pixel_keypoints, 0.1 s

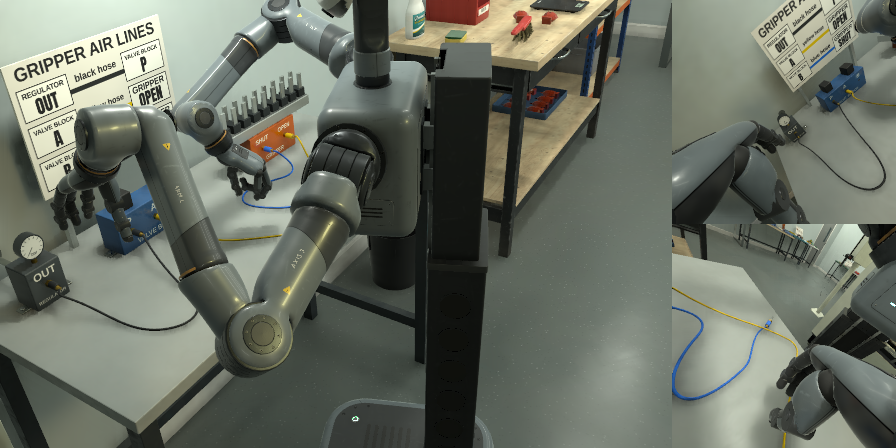R -204 -77 1529, -7 77 63, 100 8 1, 26, tips 17 25 123, 25 68 124, 6 68 124, -13 40 67. L -382 1 1076, 6 85 53, 81 27 -52, 96, tips 17 13 122, 29 -106 123, 6 -107 125, -18 -107 121. Base. Camera 1687, -6 -85 -53

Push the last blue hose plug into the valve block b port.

R428380510420440515441447507t500500500i500501501m500500500r500500500 L249401500291514500247485500 B500500500
